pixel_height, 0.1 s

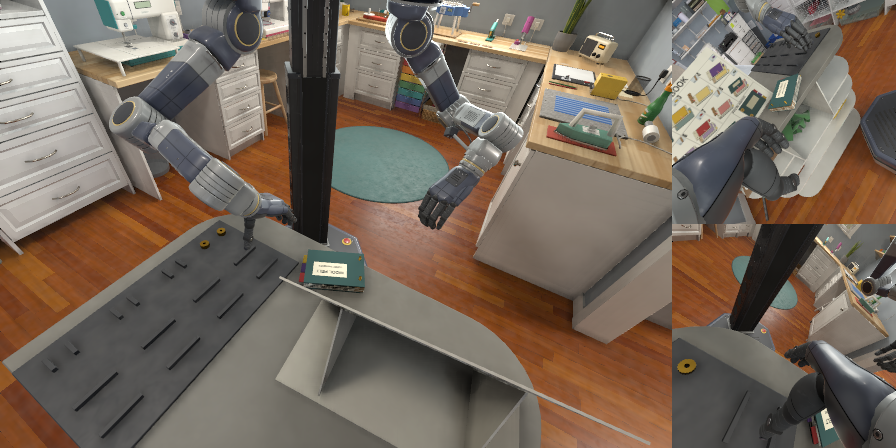R -133 523 517, -2 100 0, 54 2 84, 96, tips 15 -12 123, 21 106 124, 4 106 125, -13 107 122, -28 105 102. L 282 494 571, 0 100 0, 83 0 56, 41, tips 15 -19 124, 21 -75 125, 4 -74 125, -12 -75 121, -28 -76 109. Base. Camera 597, 5 69 73, 100 -7 0

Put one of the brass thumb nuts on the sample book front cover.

R244223075500518499500t500500500i500501500m500500500r500500500l500500500 L432215104500500500499t500500500i500500500m500500500l500500501 B500500500
